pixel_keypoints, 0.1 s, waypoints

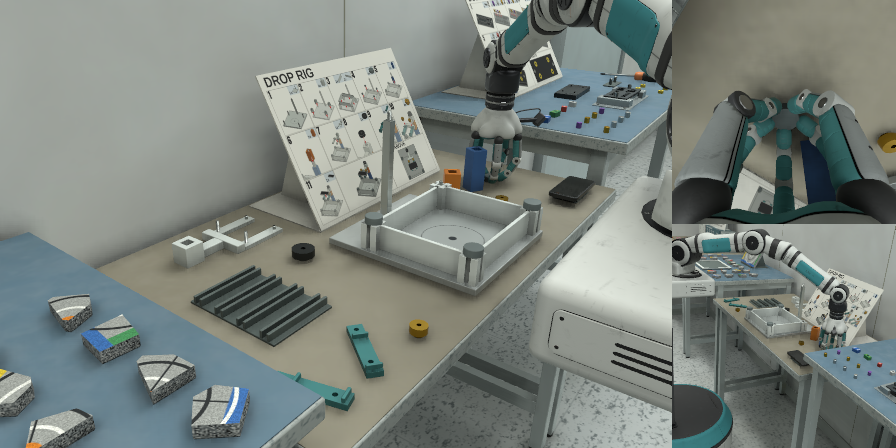R 345 -112 1317, 0 90 43, -68 31 -67, 25, tips 0 -18 147, 19 -6 147, 13 18 147, -12 17 146, -18 -6 147. Base. Camera 471, 0 -91 -42

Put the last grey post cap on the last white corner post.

R659345500656421496650426504t500516491i479507487m486481487r513483488l521507487 B500500500
